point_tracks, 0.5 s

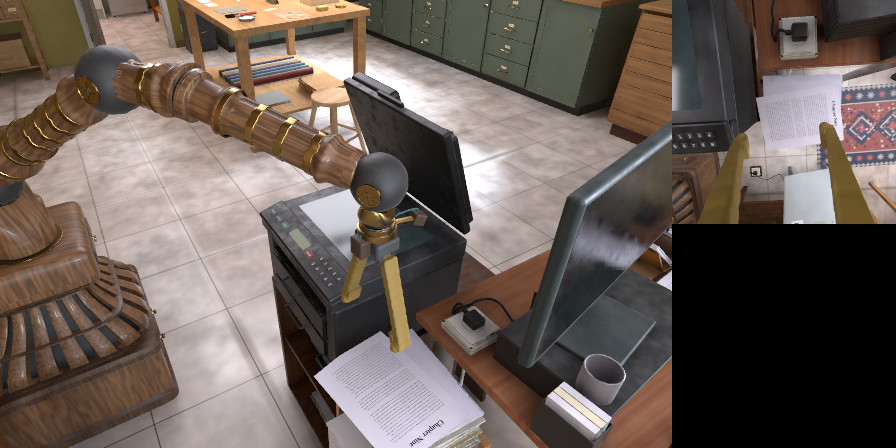R 77 190 952, 2 81 59, 56 48 -68, 140. Camera 1585, -3 -81 -59
0: (374.6, 272.9, 0.881)
1: (350.0, 294.3, 1.006)
2: (399.1, 343.0, 0.898)

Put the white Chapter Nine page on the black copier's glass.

0: (392.2, 311.5, 0.882)
1: (365.2, 328.2, 1.007)
2: (416.6, 380.6, 0.899)
